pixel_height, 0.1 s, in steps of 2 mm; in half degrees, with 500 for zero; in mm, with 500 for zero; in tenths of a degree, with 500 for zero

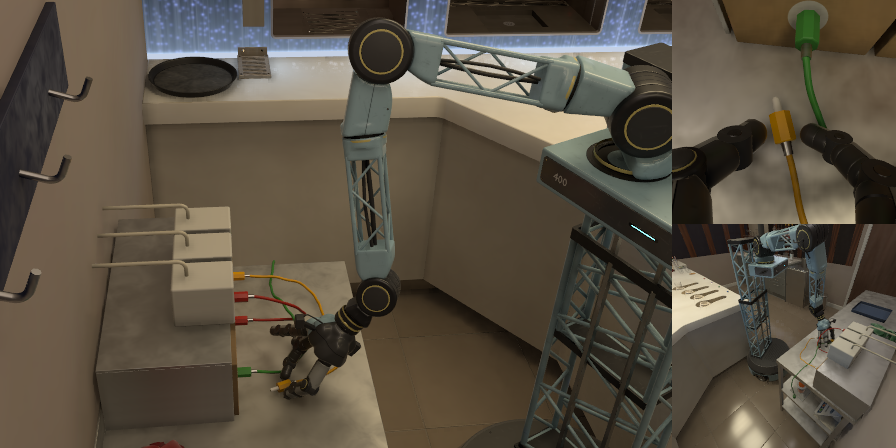R -47 1222 1211, -61 78 -12, -19 0 98, 29, tips 0 -28 176, 30 125 157, 0 25 178, -30 124 157. Base. Camera 2105, 2 56 83, 100 -4 0

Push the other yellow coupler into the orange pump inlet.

R290380440500501499491t500505500i500500500m500495500r500501499 B500500500
